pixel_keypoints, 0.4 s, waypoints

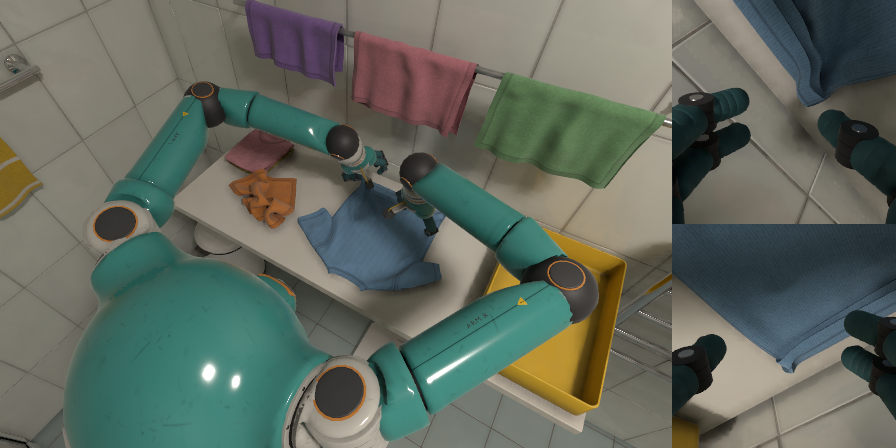R 197 -17 918, 19 34 92, -48 -79 38, 69, tips 0 -43 146, 12 43 147, -12 42 147. L 87 -140 1026, 31 14 94, -88 41 23, 40, tips 0 29 146, 12 -28 147, -12 -28 147. Base. Camera 1667, -2 -61 -79

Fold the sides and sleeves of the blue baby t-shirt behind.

R560466482576528470544480487t500489500i500511500m500511500 L520408499523431499541421500t500499500i500500500m500500500
